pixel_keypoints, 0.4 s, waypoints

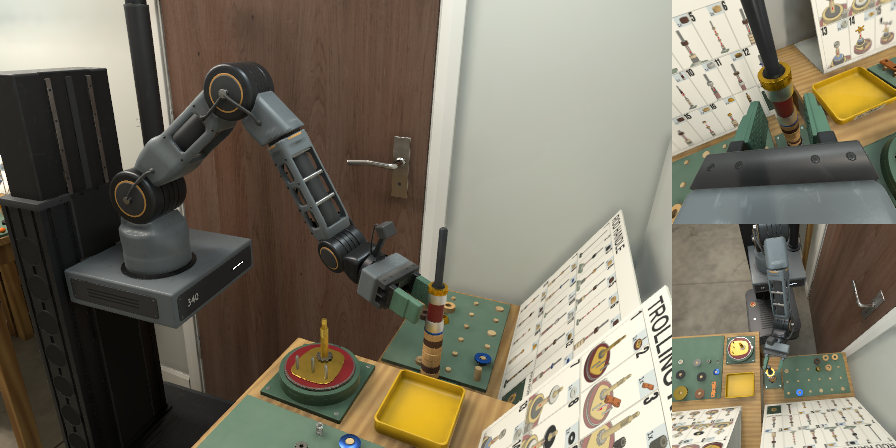R 143 131 773, 69 45 -56, -70 25 -67, 46. Base. Camera 567, 1 -93 -37

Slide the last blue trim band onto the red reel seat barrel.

R528556555586605563566624571 B500500502
